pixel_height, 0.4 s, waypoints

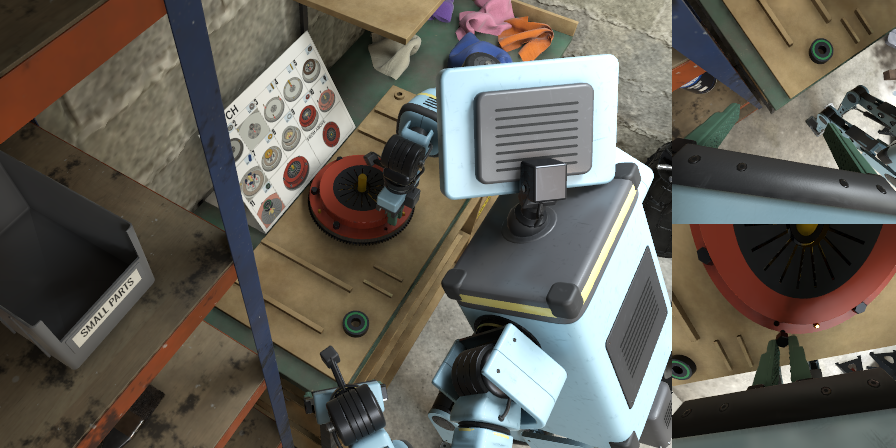R 134 1133 808, 0 100 0, 53 0 85, 14. L 11 1083 381, -9 88 47, 98 0 19, 110. Base. Camera 1237, 0 82 57, 100 0 0

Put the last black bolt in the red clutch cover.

R388219092500500500487 L341391154
